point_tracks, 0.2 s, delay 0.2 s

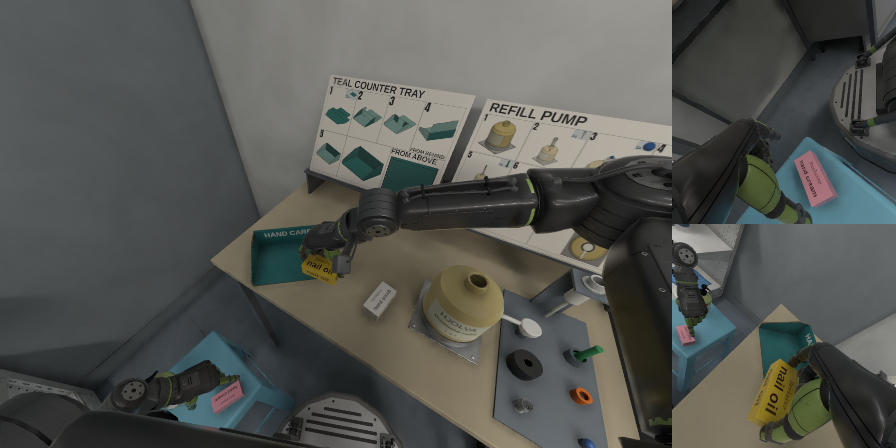R -33 96 523, 0 70 71, -90 -31 30, 55, tips 15 -1 125, 15 93 125, 7 44 64, -10 41 57, -21 40 52. L -339 470 629, 0 70 71, -83 40 -39, 71, tips 15 12 123, 15 -106 124, 6 -43 74, -10 -40 66, -22 -39 60. Base. Head 8 45. Camera 1341, 0 -71 -71
0: (318.4, 229.1, 0.438)
1: (335.4, 270.3, 0.512)
2: (307.1, 258.5, 0.535)
3: (0.015, -0.001, 0.125)
4: (0.015, 0.093, 0.125)
5: (0.007, 0.044, 0.064)
6: (-0.010, 0.041, 0.057)
7: (-0.021, 0.040, 0.052)
10: (195.6, 381.7, 0.544)
11: (197.0, 401.8, 0.611)
12: (230.9, 379.4, 0.647)
13: (0.015, 0.012, 0.123)
14: (0.015, -0.106, 0.124)
15: (0.006, -0.043, 0.074)
16: (-0.010, -0.040, 0.066)
17: (-0.022, -0.039, 0.060)
base: (0.000, 0.000, 0.000)
head: (0.138, 0.786)

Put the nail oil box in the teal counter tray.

0: (310.5, 212.2, 0.457)
1: (323.0, 255.8, 0.528)
2: (306.2, 242.4, 0.557)
3: (0.015, 0.017, 0.126)
4: (0.017, 0.074, 0.125)
5: (0.007, 0.045, 0.063)
6: (-0.011, 0.042, 0.056)
7: (-0.021, 0.041, 0.051)
10: (195.6, 381.6, 0.544)
11: (196.9, 401.7, 0.611)
12: (230.9, 379.3, 0.647)
14: (0.015, -0.105, 0.123)
15: (0.006, -0.043, 0.073)
16: (-0.010, -0.041, 0.067)
17: (-0.021, -0.039, 0.059)
head: (0.136, 0.786)
